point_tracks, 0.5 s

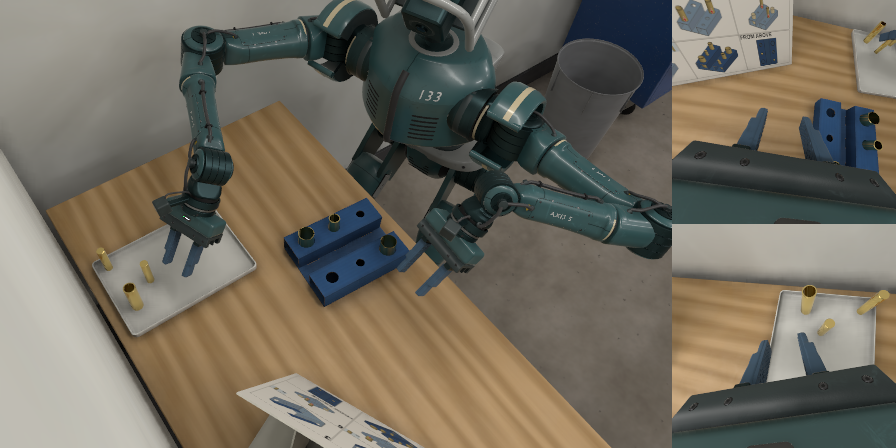R -300 76 1150, -38 85 36, -83 -49 27, 38. L 139 96 1072, -60 70 38, -53 -71 47, 46. Base. Camera 1099, 4 -57 -82
0: (196.1, 208.4, 1.107)
1: (189.1, 270.4, 1.142)
2: (165.8, 255.0, 1.158)
10: (459.0, 229.7, 1.027)
11: (402.3, 263.2, 1.088)
12: (424.1, 290.9, 1.057)
base: (0.000, 0.000, 0.000)

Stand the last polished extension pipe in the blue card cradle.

0: (151.7, 225.2, 1.091)
1: (139.7, 288.4, 1.117)
2: (118.3, 271.2, 1.135)
10: (459.0, 229.8, 1.027)
11: (402.3, 263.2, 1.088)
12: (424.1, 291.0, 1.057)
